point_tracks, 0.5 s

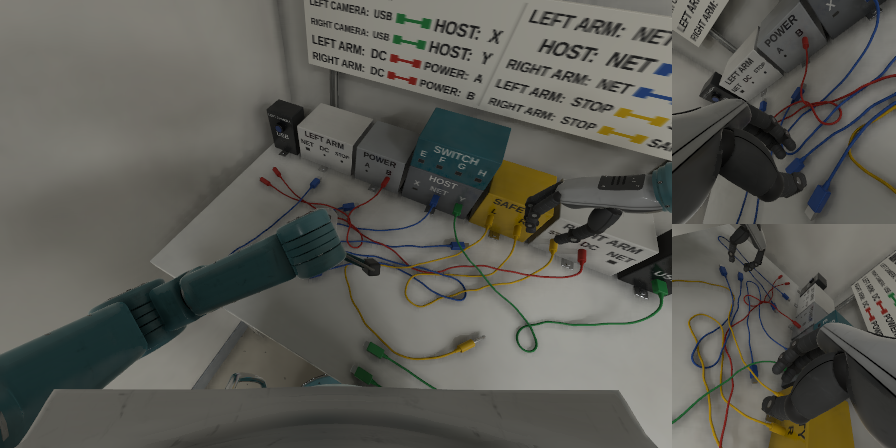R 360 11 448, 0 57 82, -77 -53 36, 28, tips 15 25 125, 24 68 125, 7 69 126. L -27 49 542, -9 56 82, -5 82 -57, 28, tips 15 -25 124, 24 -68 126, 6 -68 125. Base. Head 0 55. Camera 546, 0 -57 -82
0: (607.4, 179.8, 0.349)
1: (562.7, 237.3, 0.439)
2: (532.6, 222.1, 0.457)
3: (0.015, 0.025, 0.125)
4: (0.024, 0.068, 0.125)
5: (0.007, 0.069, 0.126)
10: (325.5, 211.6, 0.444)
11: (321.1, 257.3, 0.528)
12: (322.9, 236.8, 0.556)
13: (0.015, -0.025, 0.124)
14: (0.024, -0.068, 0.126)
15: (0.006, -0.068, 0.125)
base: (0.000, 0.000, 0.000)
head: (0.001, 0.965)

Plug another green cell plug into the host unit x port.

0: (608.0, 180.1, 0.349)
1: (563.0, 237.6, 0.439)
2: (532.9, 222.3, 0.456)
3: (0.015, 0.026, 0.125)
4: (0.024, 0.069, 0.125)
10: (325.5, 212.3, 0.443)
11: (321.1, 257.9, 0.527)
12: (322.9, 237.3, 0.555)
14: (0.024, -0.068, 0.125)
15: (0.007, -0.068, 0.125)
base: (-0.055, 0.020, -0.172)
